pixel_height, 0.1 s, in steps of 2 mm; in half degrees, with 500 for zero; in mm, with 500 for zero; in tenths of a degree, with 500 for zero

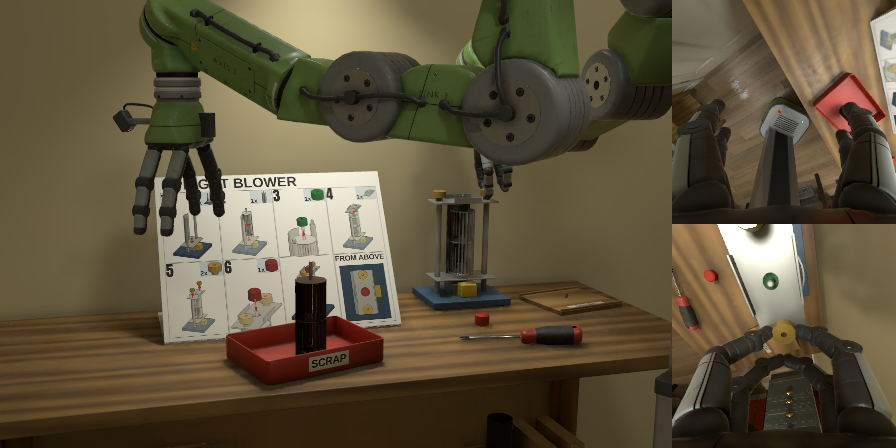R 316 220 1631, 15 99 1, -2 0 100, 20, tips 18 -18 146, 18 18 146, -18 5 142, -18 -6 142. L -201 182 1073, 0 100 0, 30 0 96, 126, tips 18 74 147, 18 -74 147, -18 -74 147, -18 74 147. Base. Camera 1298, 0 18 98, 100 0 0

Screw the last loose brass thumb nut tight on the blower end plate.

R495187539500501500501t500499500i500501500m500501500r500499500 L181214558 B500500500
